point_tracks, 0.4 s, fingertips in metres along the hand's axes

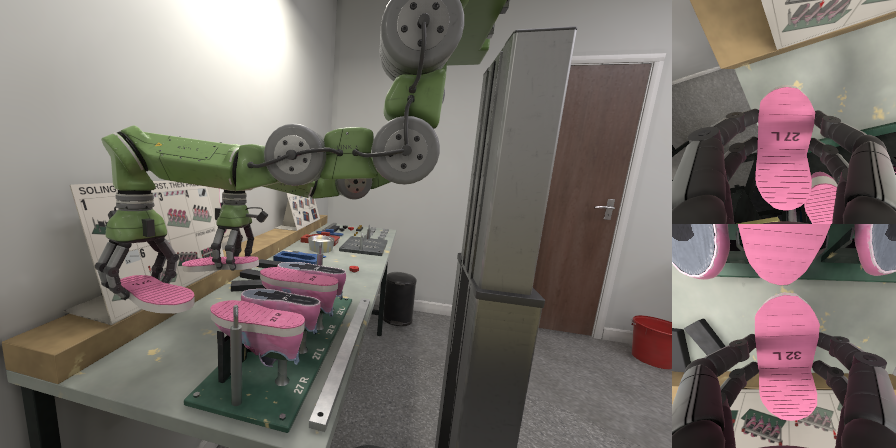R -270 94 821, -6 98 18, -19 16 -97, 59, tips 19 -35 147, 18 41 147, -18 42 147, -18 -37 147. L -382 117 603, -6 98 18, 52 -12 84, 54, tips 18 37 146, 18 -33 146, -18 -36 146, -18 36 146. Base. Camera 1219, 5 -98 -18
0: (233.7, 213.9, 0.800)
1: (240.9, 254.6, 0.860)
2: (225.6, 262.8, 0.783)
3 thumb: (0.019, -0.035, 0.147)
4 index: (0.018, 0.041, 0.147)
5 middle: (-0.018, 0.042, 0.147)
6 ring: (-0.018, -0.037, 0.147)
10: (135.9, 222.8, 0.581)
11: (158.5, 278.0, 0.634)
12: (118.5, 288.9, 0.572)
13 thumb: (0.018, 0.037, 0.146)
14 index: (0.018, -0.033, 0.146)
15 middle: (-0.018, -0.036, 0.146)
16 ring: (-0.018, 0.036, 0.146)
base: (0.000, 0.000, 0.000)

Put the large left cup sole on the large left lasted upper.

0: (271.8, 194.5, 0.858)
1: (276.2, 234.3, 0.911)
2: (266.1, 239.0, 0.849)
3 thumb: (0.019, -0.021, 0.144)
4 index: (0.018, 0.020, 0.144)
5 middle: (-0.018, 0.021, 0.144)
6 ring: (-0.018, -0.017, 0.143)
10: (165.3, 219.9, 0.605)
11: (184.5, 276.7, 0.639)
12: (151.7, 279.5, 0.616)
13 thumb: (0.018, 0.022, 0.144)
14 index: (0.018, -0.013, 0.142)
15 middle: (-0.018, -0.015, 0.142)
16 ring: (-0.018, 0.015, 0.142)
